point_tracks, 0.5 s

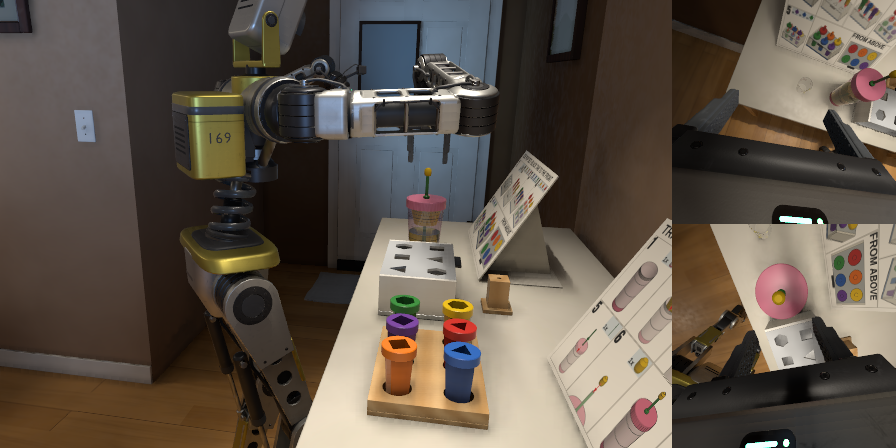R 221 -160 1257, 2 91 40, 97 7 -22, 70. L 93 -294 1537, 63 76 17, -7 27 -96, 110. Base. Camera 1274, 1 -96 -27
0: (429.3, 106.6, 1.208)
1: (408.0, 155.7, 1.267)
2: (445.9, 157.4, 1.247)
10: (341.1, 90.7, 1.517)
11: (366.4, 125.3, 1.475)
12: (366.9, 121.3, 1.599)
base: (0.000, 0.000, 0.000)

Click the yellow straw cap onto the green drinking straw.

0: (425.9, 108.7, 1.108)
1: (405.3, 154.6, 1.198)
2: (445.3, 156.1, 1.177)
10: (341.1, 90.6, 1.516)
11: (366.4, 125.3, 1.474)
12: (366.9, 121.3, 1.599)
